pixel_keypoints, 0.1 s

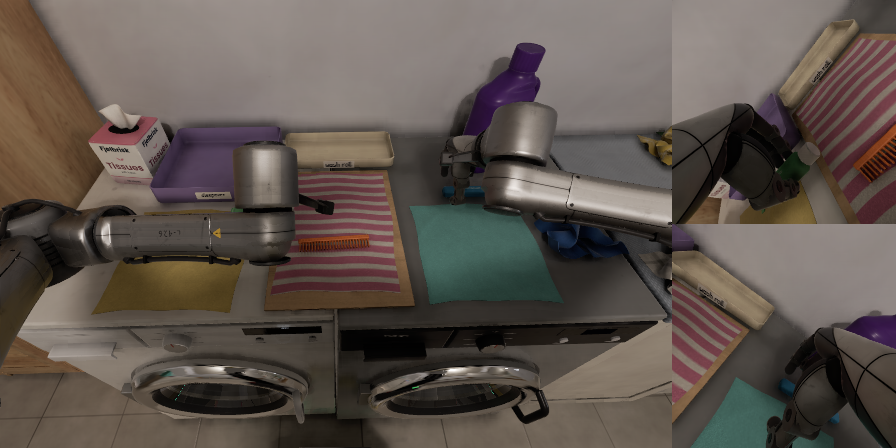R 229 -77 661, 0 61 79, 0 -79 61, 39, tips 13 13 128, 16 89 130, 7 47 80, -11 43 71. L -127 -30 617, -29 55 78, 0 82 -58, 21, tips 15 -29 134, 25 -65 136, 7 -66 135, -12 -60 131. Base. Head 0 49. Camera 551, 0 -66 -75

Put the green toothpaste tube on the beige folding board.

R650363518633451516625417519t499498502i500500501m500500500r500500500 L459415506446489512448472498t497488497i500508497m500503498r500500500 B500500500
